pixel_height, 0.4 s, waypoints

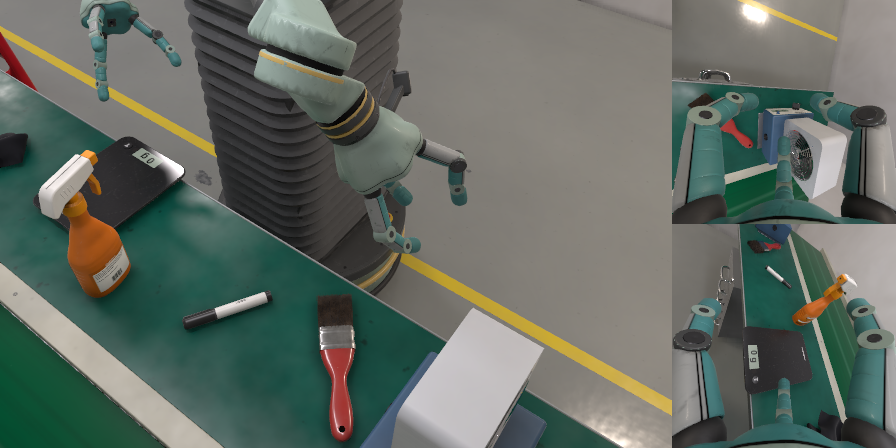R -351 585 864, 35 42 -84, -89 -12 -44, 142, tips 0 -82 147, 71 41 147, -71 41 147. L 98 511 470, 54 84 -1, 84 -54 5, 67, tips 0 42 147, 36 -20 147, -36 -21 147. Camera 774, 0 75 66, 100 0 0

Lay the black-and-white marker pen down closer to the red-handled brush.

R126065189500500500500 L395264212492559476501t500500500i500500500m499500500
